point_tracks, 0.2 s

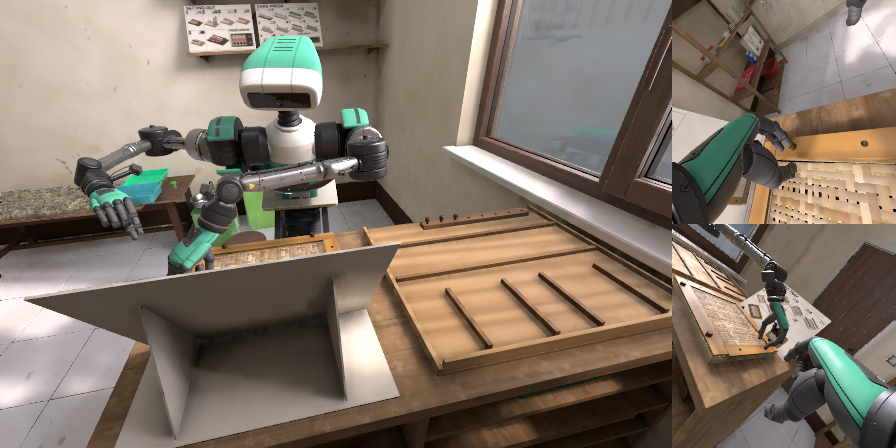R -491 22 740, 40 91 14, 63 -16 -76, 50, tips 15 2 124, 15 91 125, 6 44 74, -9 40 66, -21 40 59. L -299 129 653, 3 88 48, 78 -32 54, 24, tips 15 -27 124, 24 -66 125, 6 -67 125, -10 -40 66, -21 -39 60. Base. Camera 476, -4 -87 -49
0: (110.7, 186.8, 0.723)
1: (133.6, 233.8, 0.767)
2: (137.2, 229.9, 0.713)
3: (0.015, 0.002, 0.124)
4: (0.015, 0.091, 0.125)
5: (0.006, 0.044, 0.074)
6: (-0.009, 0.040, 0.066)
7: (-0.021, 0.040, 0.059)
10: (181.7, 235.2, 0.595)
11: (207.3, 278.2, 0.665)
12: (186.4, 287.0, 0.641)
13: (0.015, -0.027, 0.124)
14: (0.024, -0.066, 0.125)
15: (0.006, -0.067, 0.125)
16: (-0.010, -0.040, 0.066)
17: (-0.021, -0.039, 0.060)
base: (0.000, 0.000, 0.000)

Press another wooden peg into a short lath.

0: (110.3, 187.2, 0.722)
1: (133.3, 234.1, 0.766)
2: (137.0, 230.3, 0.713)
5: (0.006, 0.044, 0.075)
10: (181.9, 237.3, 0.597)
11: (208.3, 279.6, 0.667)
12: (187.6, 288.6, 0.644)
13: (0.016, -0.027, 0.124)
16: (-0.010, -0.040, 0.065)
17: (-0.021, -0.039, 0.059)
